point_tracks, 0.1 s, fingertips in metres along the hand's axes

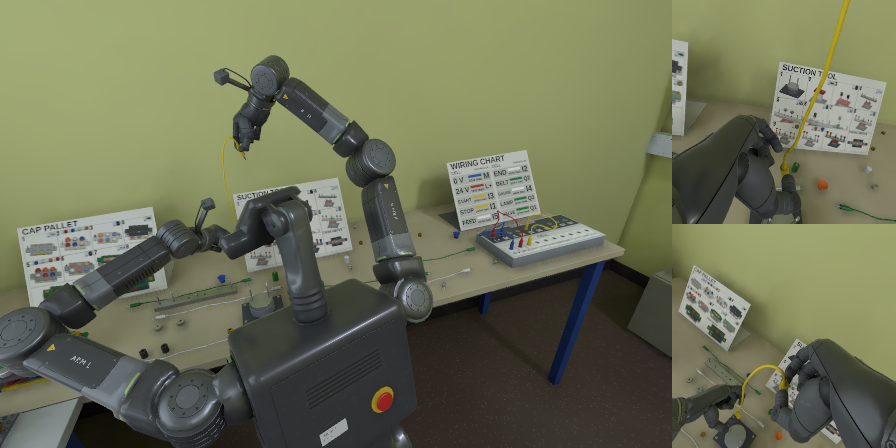R -253 -188 868, -20 93 30, -53 -36 77, 2, tips 18 34 107, 18 56 108, 7 45 63, -10 43 56, -22 42 51. L -282 57 963, 67 38 64, 53 36 -77, 19, tips 17 -23 107, 17 -70 108, 7 -43 74, -10 -40 64, -22 -40 59. Base. Camera 1496, -6 -89 -46
0: (244.5, 104.3, 0.832)
1: (240.6, 152.4, 0.859)
2: (238.1, 150.9, 0.876)
3 thumb: (0.018, 0.034, 0.107)
4 index: (0.018, 0.056, 0.108)
5 middle: (0.007, 0.045, 0.063)
6 ring: (-0.010, 0.043, 0.056)
7 little: (-0.022, 0.042, 0.051)
10: (200.5, 227.6, 0.886)
11: (240.7, 245.4, 0.948)
12: (236.6, 239.9, 0.978)
13 thumb: (0.017, -0.023, 0.107)
14 index: (0.017, -0.070, 0.108)
15 middle: (0.007, -0.043, 0.074)
16 ring: (-0.010, -0.040, 0.064)
17 little: (-0.022, -0.040, 0.059)
base: (0.000, 0.000, 0.000)

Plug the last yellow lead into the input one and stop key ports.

0: (244.5, 104.3, 0.832)
1: (240.5, 152.4, 0.860)
2: (238.2, 150.9, 0.876)
3 thumb: (0.018, 0.038, 0.104)
4 index: (0.019, 0.050, 0.105)
7 little: (-0.021, 0.042, 0.051)
10: (200.0, 230.2, 0.888)
11: (240.2, 247.9, 0.950)
12: (236.1, 242.4, 0.980)
15 middle: (0.007, -0.044, 0.074)
16 ring: (-0.010, -0.040, 0.066)
17 little: (-0.021, -0.039, 0.060)
